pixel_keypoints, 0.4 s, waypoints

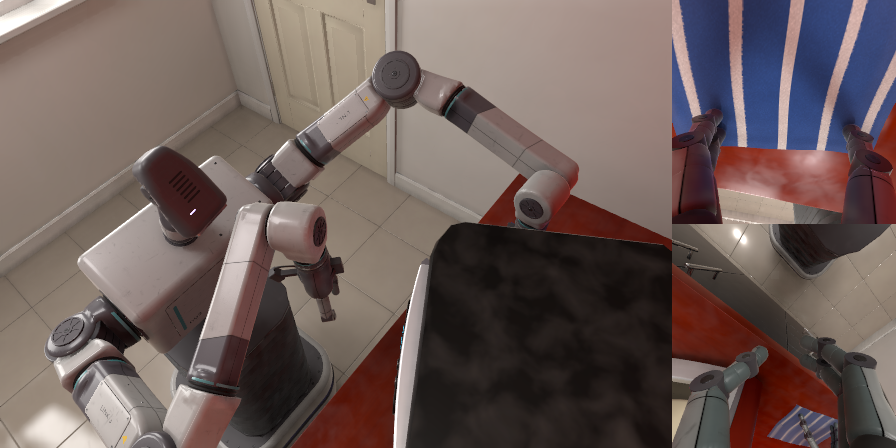R -11 148 926, 19 60 78, -8 -78 62, 34, tips 0 -27 146, 12 25 147, -12 25 147. L 400 95 1083, 9 62 78, -45 73 -52, 126, tips 0 75 145, 12 -74 146, -12 -74 146. Camera 1868, -9 -62 -78

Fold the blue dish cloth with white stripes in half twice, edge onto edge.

R480565500494634500492597500t500500500i500500500m500500500 L683516502662602502680528501i500500500m500500500
